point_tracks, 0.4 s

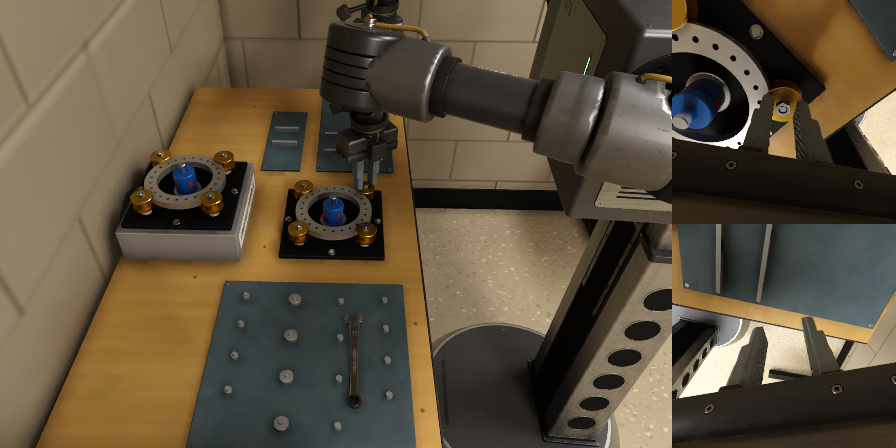R 97 -356 1214, 0 74 68, -41 -62 67, 36. L 59 -89 1078, 0 73 68, 88 -33 35, 21. Base. Camera 727, 0 -73 -68
0: (380.7, 14.5, 1.133)
1: (383.3, 72.4, 1.196)
2: (372.0, 62.1, 1.233)
10: (366.7, 128.8, 0.996)
11: (372.8, 176.3, 1.085)
12: (355.4, 182.3, 1.071)
base: (0.000, 0.000, 0.000)

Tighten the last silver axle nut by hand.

0: (380.6, 15.0, 1.133)
1: (383.3, 72.8, 1.196)
2: (371.9, 62.5, 1.233)
10: (366.8, 130.0, 0.997)
11: (370.8, 175.8, 1.090)
12: (357.3, 184.9, 1.068)
